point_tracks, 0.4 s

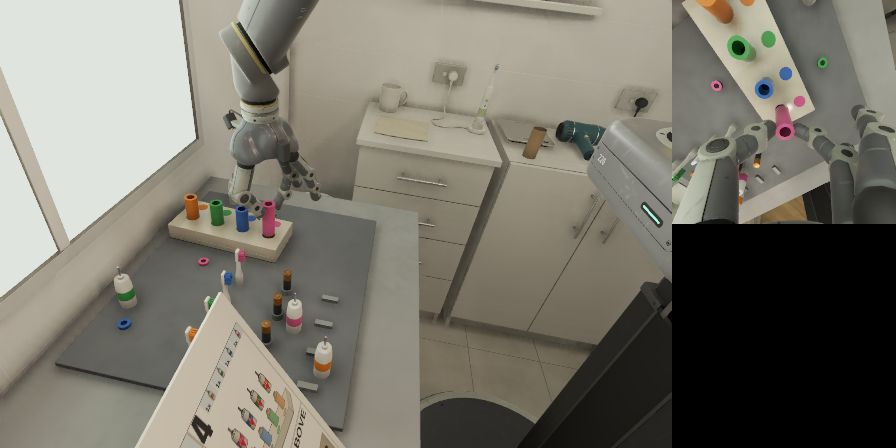R -129 -39 727, -5 77 63, 71 -42 56, 19, tips 0 -22 175, 30 96 176, 0 21 177, -30 94 176. Base. Camera 523, 10 -81 -58
0: (262.4, 145.8, 0.652)
1: (258.6, 206.7, 0.716)
2: (275.4, 198.7, 0.738)
3: (0.000, -0.022, 0.175)
4: (0.030, 0.096, 0.176)
5: (0.000, 0.021, 0.177)
6: (-0.030, 0.094, 0.176)
base: (0.000, 0.000, 0.000)

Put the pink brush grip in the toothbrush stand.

0: (262.7, 153.7, 0.661)
1: (261.9, 211.5, 0.730)
2: (272.3, 206.4, 0.743)
3: (0.000, -0.013, 0.172)
5: (0.000, 0.008, 0.172)
